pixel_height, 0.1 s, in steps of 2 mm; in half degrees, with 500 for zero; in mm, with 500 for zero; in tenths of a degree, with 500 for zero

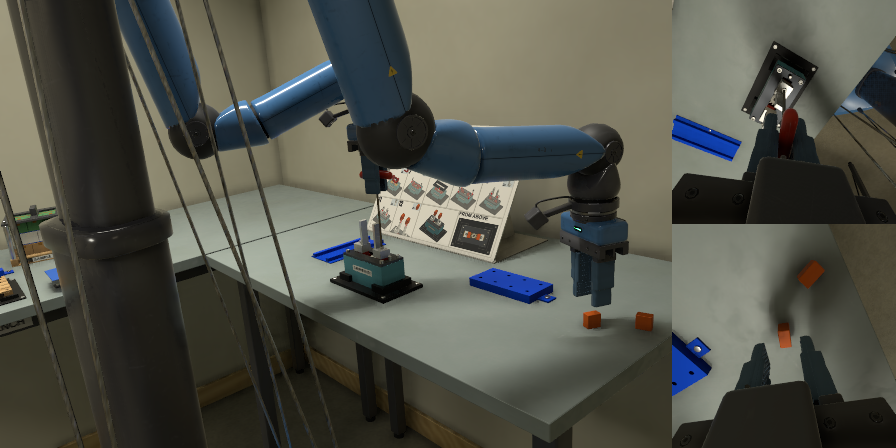R 359 381 823, 0 100 0, 24 0 -97, 34. L 53 229 1057, 0 100 0, -58 0 -82, 16. Base. Camera 1238, -3 27 96, 99 10 0

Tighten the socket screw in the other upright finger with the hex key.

L375185504500546500493 B500500500
